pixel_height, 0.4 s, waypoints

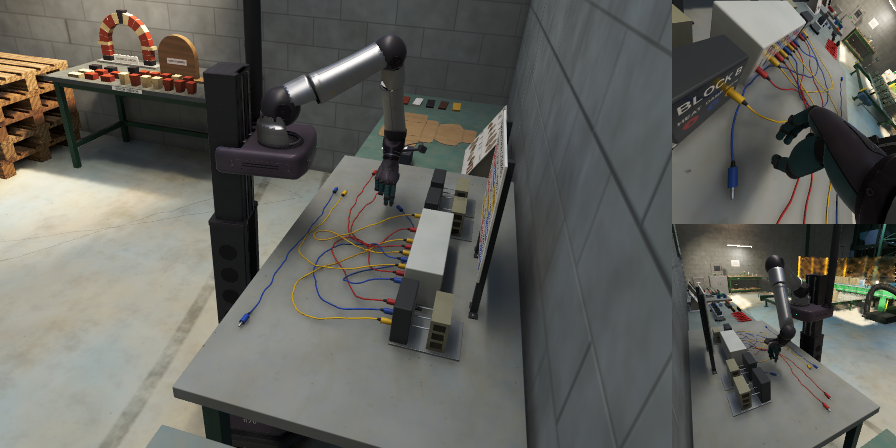R 227 788 1523, 0 100 0, -22 0 -98, 24, tips 15 27 125, 24 66 126, 6 66 125, -10 40 66, -22 39 60. Base. Camera 855, 3 51 86, 100 -5 0

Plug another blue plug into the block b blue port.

R393199059500473500499t500500500i500500500m500500500r500500500l500500499 B500500500
